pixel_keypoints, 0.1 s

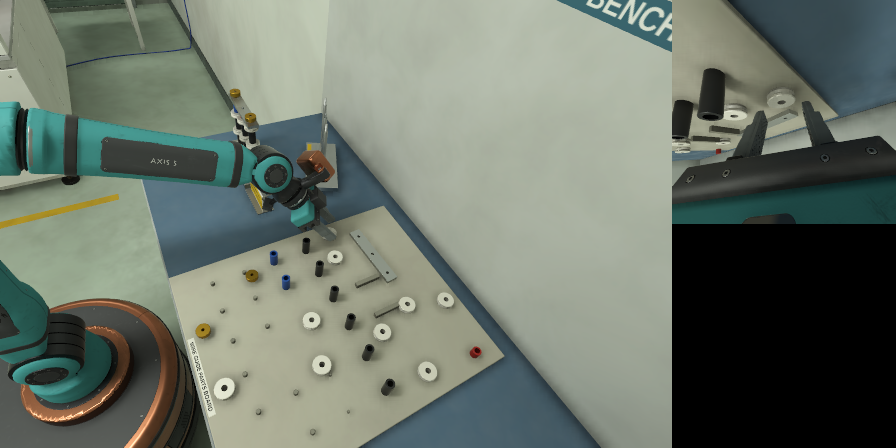R -15 7 867, 55 52 65, -5 -76 65, 47. Base. Camera 701, 10 -65 -75

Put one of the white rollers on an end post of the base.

R462468512492524511491494511 B500500500
